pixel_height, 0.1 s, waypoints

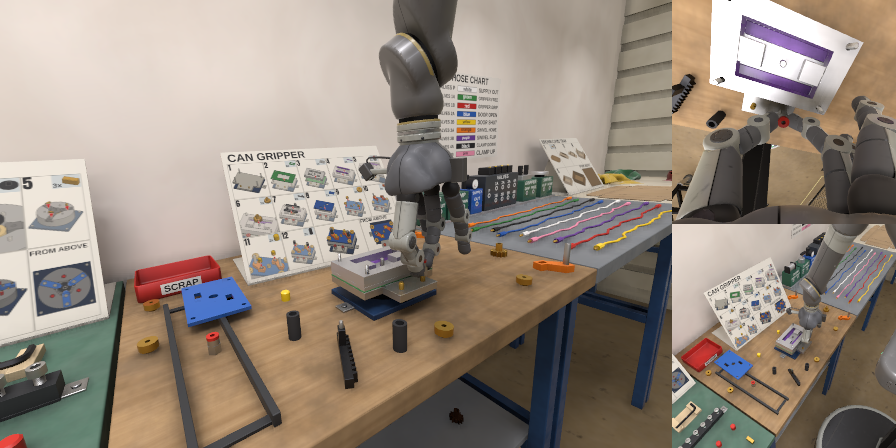R 125 162 448, 4 100 3, 67 -5 74, 8, tips 0 -18 175, 30 97 176, 0 13 178, -30 95 176. Base. Camera 241, -1 22 98, 100 6 0

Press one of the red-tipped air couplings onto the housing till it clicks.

R421258078500499500492t500517493i500500500m500473487r500500500
